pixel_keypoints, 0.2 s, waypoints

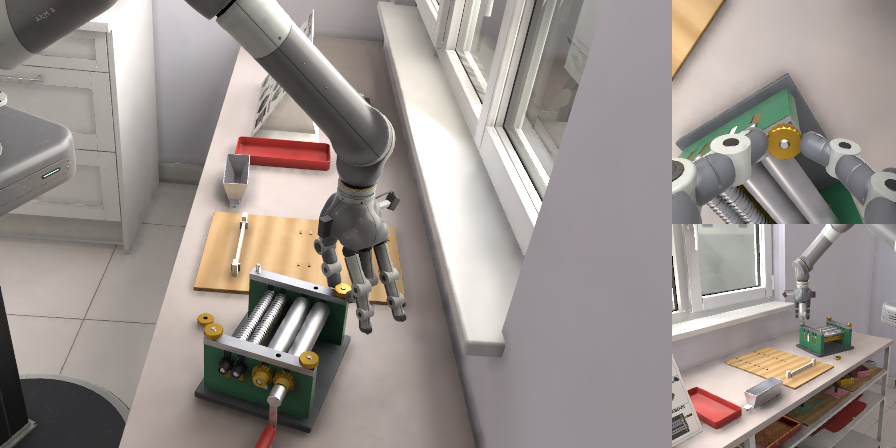R 13 103 1158, -10 84 54, 62 48 -62, 24, tips 0 -25 175, 30 108 170, 0 22 177, -30 95 176. Base. Camera 858, 10 -83 -54

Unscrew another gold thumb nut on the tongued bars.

R515501500500585492514593508t500518493i500500500m500472488r500500500 B500500500
